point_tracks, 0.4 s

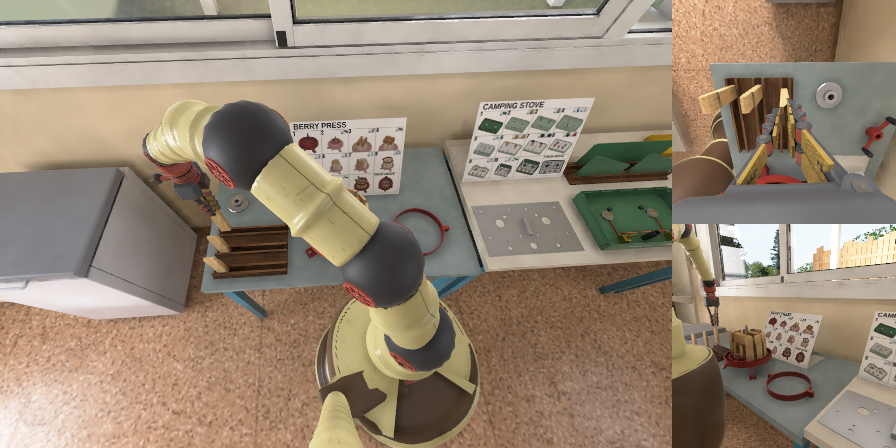R -402 -47 877, -1 47 88, -10 -88 47, 10. Base. Camera 1706, 1 -47 -88
0: (193.4, 186.4, 0.771)
1: (209.6, 212.3, 0.870)
2: (210.7, 204.3, 0.884)
base: (0.000, 0.000, 0.000)

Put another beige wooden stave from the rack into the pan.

0: (205.9, 176.1, 0.701)
1: (223.8, 203.9, 0.803)
2: (221.1, 199.0, 0.811)
